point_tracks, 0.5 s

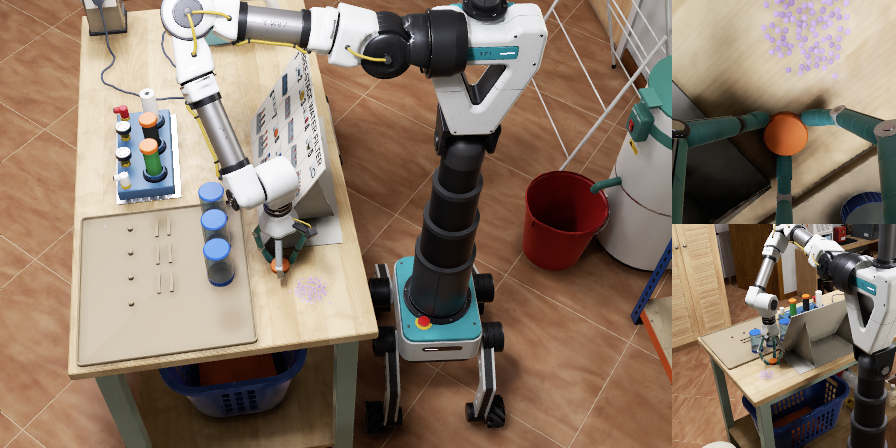R -123 92 1895, -1 62 78, -87 38 -31, 39, tips 0 -23 199, 22 12 199, -25 15 199. Base. Camera 2414, 1 -62 -78
0: (278.6, 230.9, 1.801)
1: (292.2, 258.3, 1.904)
2: (269.3, 268.5, 1.886)
3: (0.000, -0.023, 0.199)
4: (0.022, 0.012, 0.199)
5: (-0.025, 0.015, 0.199)
base: (0.000, 0.000, 0.000)

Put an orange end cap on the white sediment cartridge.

0: (278.5, 227.5, 1.791)
1: (289.3, 256.7, 1.892)
2: (272.6, 264.1, 1.879)
3: (0.000, -0.012, 0.197)
4: (0.009, 0.005, 0.196)
5: (-0.012, 0.007, 0.196)
